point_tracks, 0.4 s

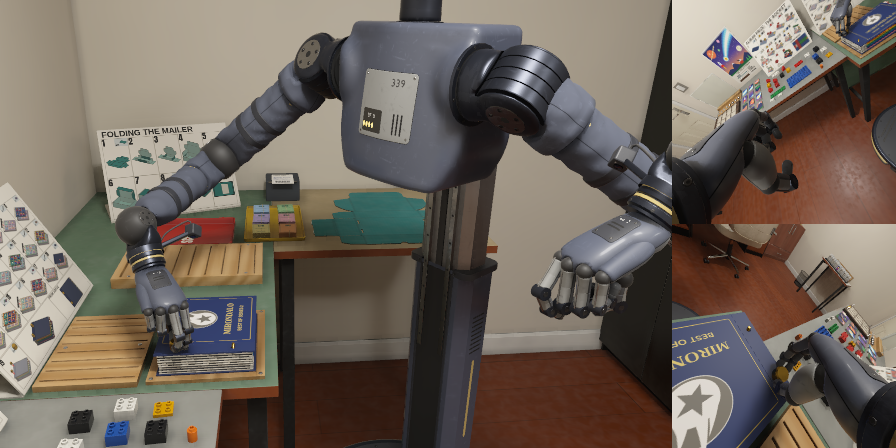R -289 210 1021, 2 95 30, 59 23 -78, 17, tips 15 32 123, 23 65 125, 6 64 124, -10 43 56, -22 42 51. L 282 112 656, -2 94 35, 98 -5 20, 22, tips 16 -21 107, 17 -73 108, 6 -44 74, -10 -40 66, -21 -39 60. Base. Camera 631, 2 -94 -35
0: (168.1, 278.1, 0.985)
1: (171.8, 335.2, 1.036)
2: (179.3, 343.2, 1.007)
3: (0.015, 0.032, 0.123)
4: (0.023, 0.065, 0.125)
5: (0.006, 0.064, 0.124)
6: (-0.010, 0.043, 0.056)
7: (-0.022, 0.042, 0.051)
10: (596.1, 222.2, 0.614)
11: (593.0, 317.2, 0.661)
12: (560.8, 320.3, 0.652)
13: (0.016, -0.021, 0.107)
14: (0.017, -0.073, 0.108)
15: (0.006, -0.044, 0.074)
16: (-0.010, -0.040, 0.066)
17: (-0.021, -0.039, 0.060)
base: (0.000, 0.000, 0.000)

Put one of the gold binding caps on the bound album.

0: (171.3, 278.0, 0.988)
1: (177.1, 336.9, 1.032)
2: (175.7, 342.6, 1.011)
3: (0.018, 0.048, 0.118)
4: (0.022, 0.056, 0.122)
5: (0.006, 0.055, 0.121)
6: (-0.010, 0.042, 0.056)
10: (595.8, 222.4, 0.614)
11: (592.8, 317.4, 0.660)
12: (560.7, 320.6, 0.652)
16: (-0.010, -0.040, 0.065)
